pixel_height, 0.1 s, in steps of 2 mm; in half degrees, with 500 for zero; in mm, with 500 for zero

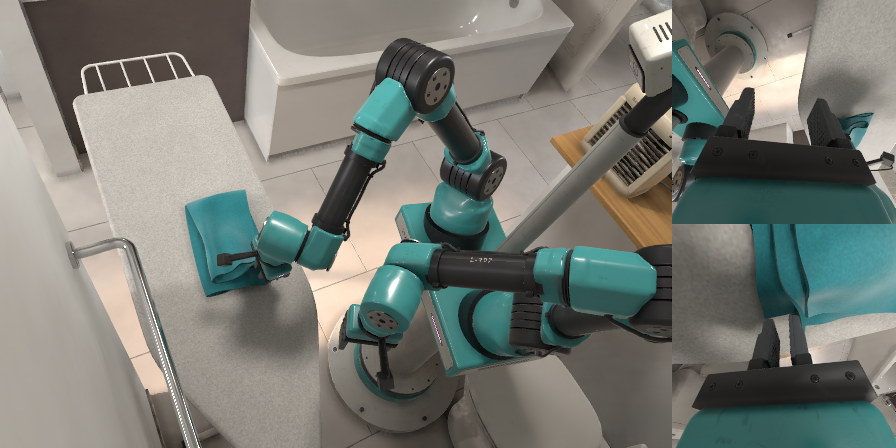R 39 1011 515, -9 99 13, -44 -16 88, 16. L 227 885 317, 0 100 0, -100 0 7, 66. Camera 1939, 16 83 53, 98 -19 0

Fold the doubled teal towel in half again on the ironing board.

R254254473486500502524 L362339528
